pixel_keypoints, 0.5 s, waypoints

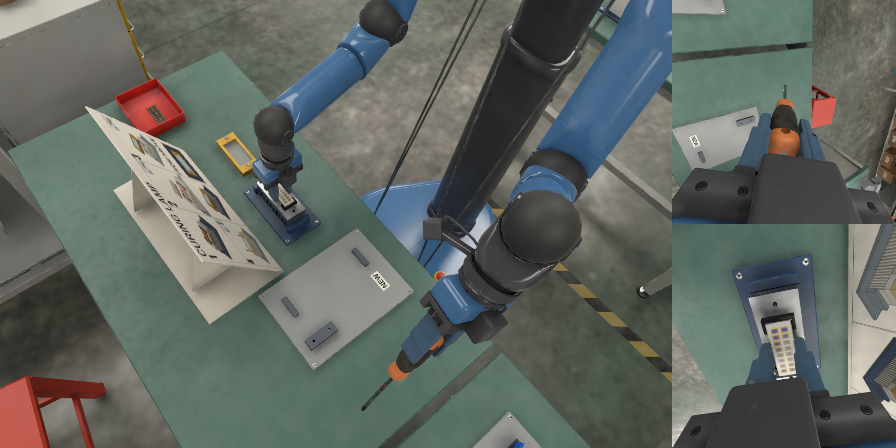R -126 -75 1092, -5 47 88, -78 53 -33, 25. L 114 157 623, -42 69 59, -80 3 -60, 31. Base. Camera 1824, 5 -48 -88

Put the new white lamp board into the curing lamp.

R441403500455440502432460498 L642595500581682514592677485 B500500500
